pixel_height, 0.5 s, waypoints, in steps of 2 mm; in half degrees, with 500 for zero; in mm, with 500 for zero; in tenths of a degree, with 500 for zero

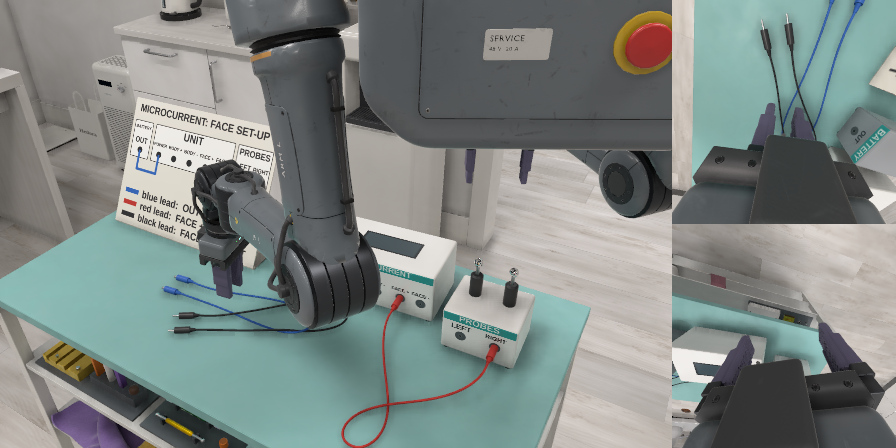R 295 575 1037, 0 100 0, 100 0 -10, 94. L -215 667 833, -7 100 3, 36 0 93, 26. Base. Camera 1549, -2 55 84, 100 4 0

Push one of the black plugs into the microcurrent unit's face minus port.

R495175487500500500500 L188296417501459501500 B500500500
